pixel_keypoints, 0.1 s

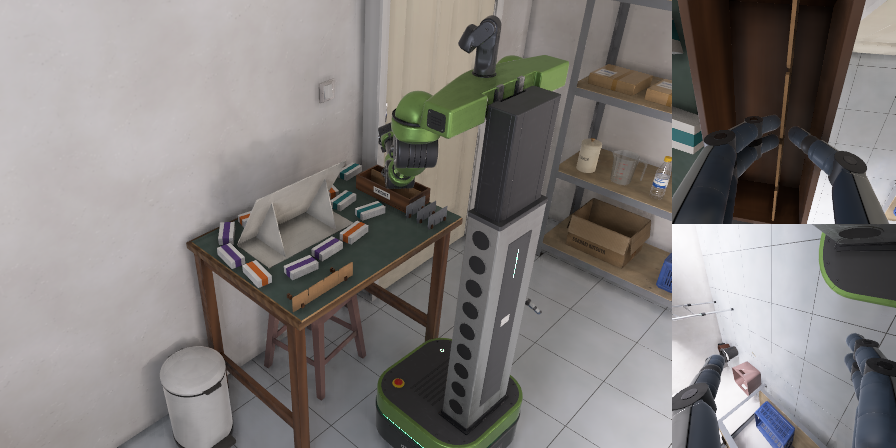R 713 350 2410, 55 82 12, -62 32 72, 126, tips 0 -75 146, 12 74 147, -12 74 147. L 247 -187 2620, -7 87 49, 71 -30 63, 8, tips 0 13 145, 12 -12 147, -12 -12 146. Base. Camera 2168, 0 -83 -55

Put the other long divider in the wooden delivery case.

R667596500699628500668640500t500500500i500500500m500500500 L561391499561429500554432497t500500500i500500501m500500500
